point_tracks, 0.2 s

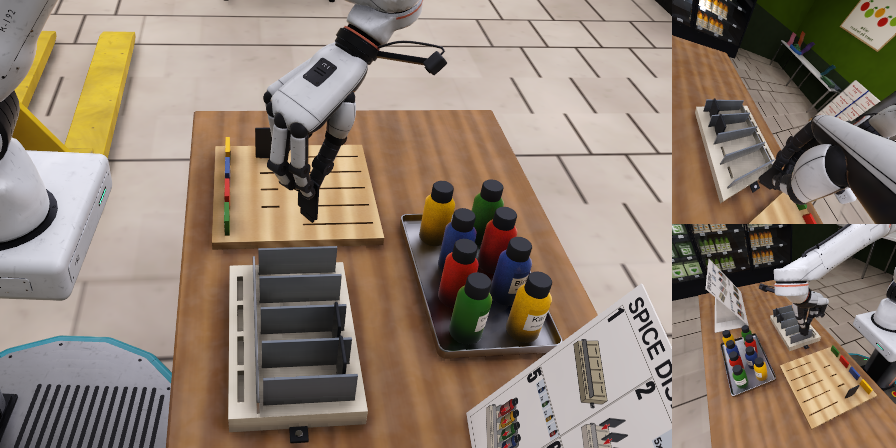R -40 -64 1032, -11 77 62, -76 34 -56, 0, tips 21 56 176, 34 77 178, 10 77 177, -14 60 80, -31 59 73. Base. Camera 1644, 6 -76 -65
0: (315.8, 108.6, 0.957)
1: (313.4, 177.7, 1.038)
2: (302.8, 181.8, 1.026)
3: (0.021, 0.056, 0.176)
4: (0.034, 0.077, 0.178)
5: (0.010, 0.077, 0.177)
6: (-0.014, 0.060, 0.080)
7: (-0.031, 0.059, 0.073)
base: (0.000, 0.000, 0.000)

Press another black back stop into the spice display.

0: (324.0, 124.1, 0.931)
1: (321.3, 194.1, 1.011)
2: (309.4, 197.4, 1.001)
3: (0.024, 0.083, 0.166)
4: (0.031, 0.064, 0.173)
5: (0.008, 0.066, 0.172)
6: (-0.014, 0.060, 0.079)
7: (-0.030, 0.058, 0.074)
